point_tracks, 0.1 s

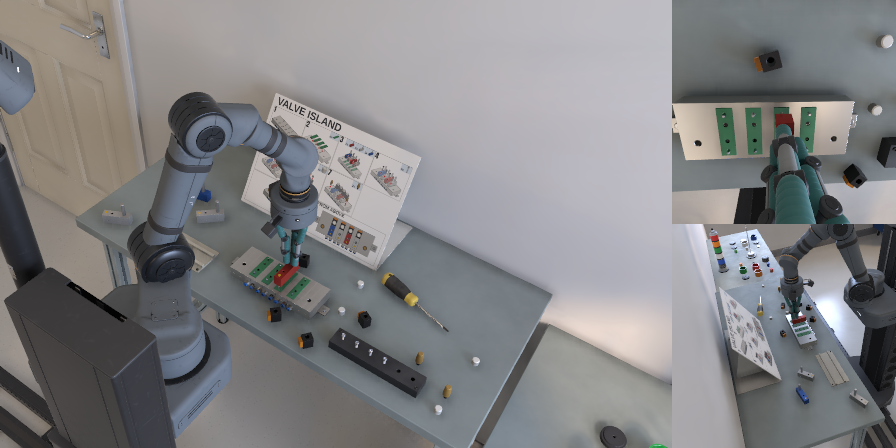R -101 78 1539, -8 72 69, 98 -7 18, 7. Base. Camera 2087, 7 -72 -69
0: (292.6, 219.3, 1.456)
1: (284.9, 257.6, 1.537)
2: (296.8, 256.7, 1.542)
base: (0.000, 0.000, 0.000)

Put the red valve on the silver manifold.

0: (292.6, 219.9, 1.458)
1: (286.5, 258.1, 1.539)
2: (295.2, 257.4, 1.542)
